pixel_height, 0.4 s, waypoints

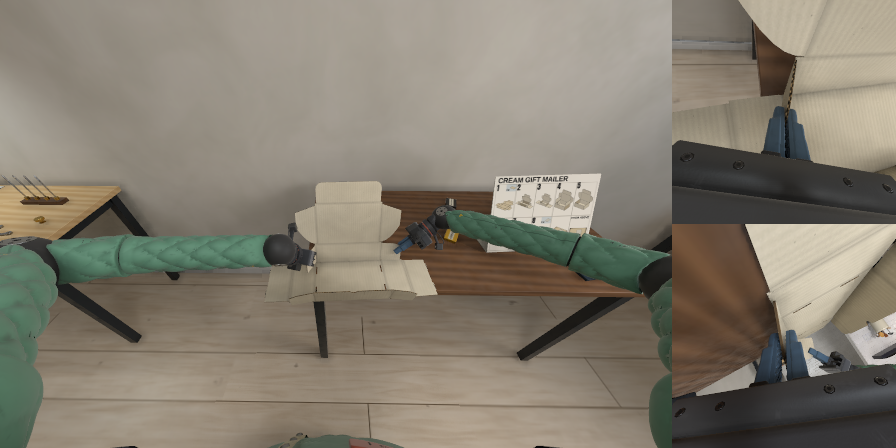R 233 647 576, -78 58 -23, 6 -31 -95, 7. L -99 626 511, 26 82 51, 95 -11 -31, 2. Base. Head 0 41. Camera 697, 0 67 75, 100 0 0

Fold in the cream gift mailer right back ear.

R396249050500500500501 L313259071500468511498 B500500500 E502500
